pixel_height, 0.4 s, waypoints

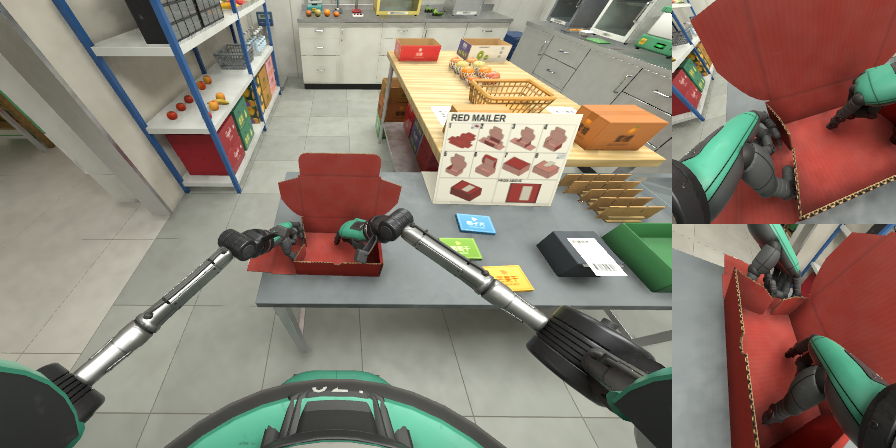R 39 570 371, -1 100 1, -77 -2 64, 64, tips 14 -9 124, 15 96 126, 6 45 63, -11 43 56, -22 42 51. L -101 563 379, 50 87 -1, -3 1 -100, 29, tips 15 -17 107, 16 -77 107, 6 -43 75, -10 -40 66, -21 -39 59. Base. Head 0 47. Camera 585, 0 77 64, 100 0 0

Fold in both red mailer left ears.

R349254000498500499485t501520503i501485502m500499501r500500500l500500500 L283243027500500500499t501500500i500500500m500500500r500500500l500500500 B500500500
